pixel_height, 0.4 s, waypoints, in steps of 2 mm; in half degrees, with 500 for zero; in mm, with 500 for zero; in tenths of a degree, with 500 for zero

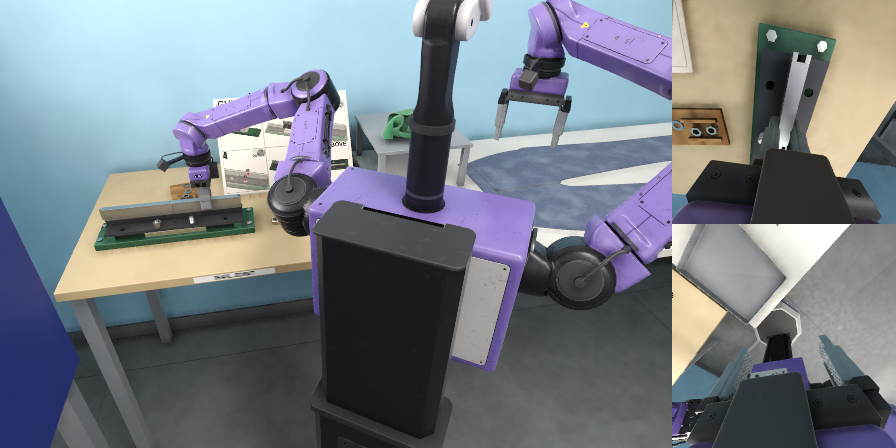R 371 359 835, 0 100 0, 91 0 -42, 94. L -361 644 1064, 0 100 0, 18 0 -98, 16. Base. Camera 1527, -1 56 83, 100 1 0

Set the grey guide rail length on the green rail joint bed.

R526136584500500500500 L206202441500500500525 B500500500
